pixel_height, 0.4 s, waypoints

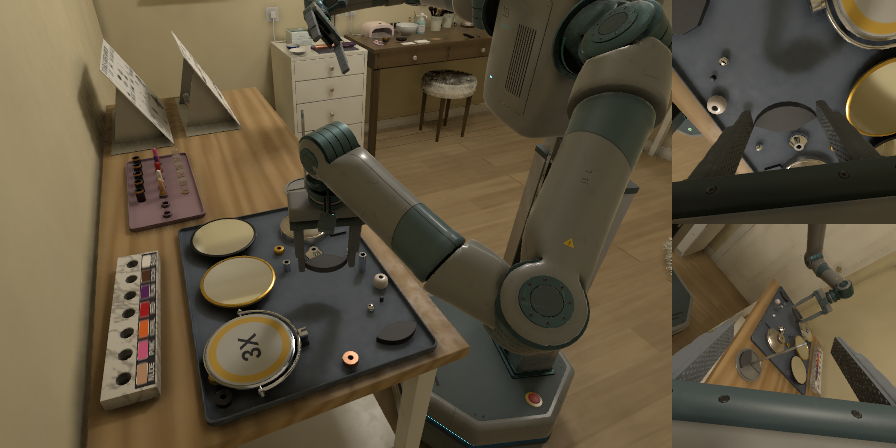R -12 307 1259, 20 34 -92, -57 -72 -39, 128. L -16 526 613, -3 98 20, -99 0 -14, 83. Base. Camera 614, 0 58 81, 100 0 0

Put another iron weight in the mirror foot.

R331052308500500500500 L312214088500519500490 B500500500
